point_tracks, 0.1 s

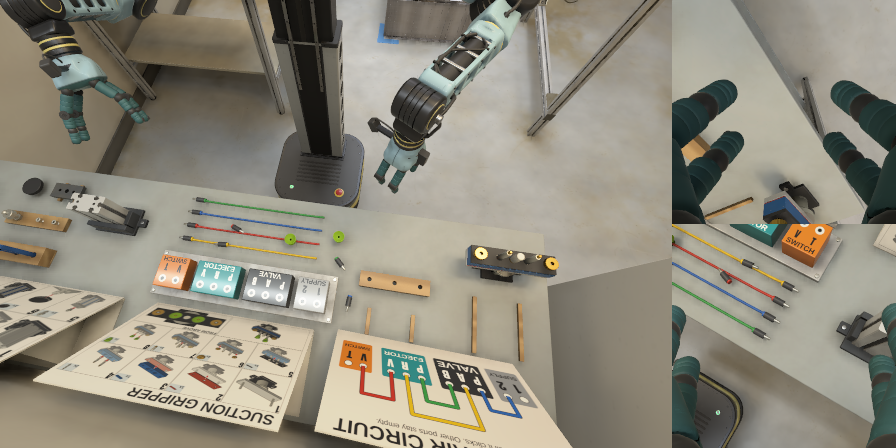R -484 -210 645, 27 84 47, -93 35 -9, 112, tips 19 -66 131, 19 66 131, -19 66 131, -19 -66 131. L 143 -117 697, 4 34 94, 65 -73 23, 54, tips 19 35 131, 19 -35 131, -19 -35 131, -19 35 131. Base. Camera 803, -4 -34 -94
0: (70.8, 64.3, 0.589)
1: (139.6, 115.3, 0.651)
2: (78.4, 135.1, 0.640)
3: (0.019, -0.066, 0.131)
4: (0.019, 0.066, 0.131)
5: (-0.019, 0.066, 0.131)
6: (-0.019, -0.066, 0.131)
10: (406.2, 141.8, 0.584)
11: (406.5, 161.5, 0.705)
12: (387.2, 183.6, 0.688)
13: (0.019, 0.035, 0.131)
14: (0.019, -0.035, 0.131)
15: (-0.019, -0.035, 0.131)
16: (-0.019, 0.035, 0.131)
base: (0.000, 0.000, 0.000)

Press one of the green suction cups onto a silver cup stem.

0: (71.8, 65.5, 0.587)
1: (140.6, 116.5, 0.650)
2: (79.3, 136.3, 0.639)
10: (407.7, 143.8, 0.585)
11: (407.5, 162.9, 0.706)
12: (388.3, 185.1, 0.689)
13: (0.019, 0.036, 0.131)
base: (0.000, 0.000, -0.001)
